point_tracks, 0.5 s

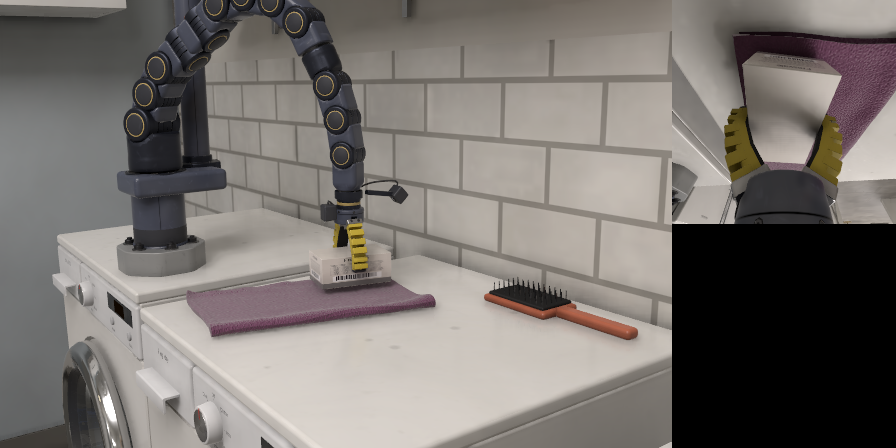R 23 58 1200, 2 98 20, 33 18 -92, 65. Camera 353, -2 -98 -20
0: (347.5, 186.2, 1.176)
1: (339.9, 252.1, 1.240)
2: (357.8, 263.8, 1.161)

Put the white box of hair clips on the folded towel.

0: (347.4, 190.7, 1.178)
1: (338.1, 255.1, 1.250)
2: (359.9, 269.7, 1.154)
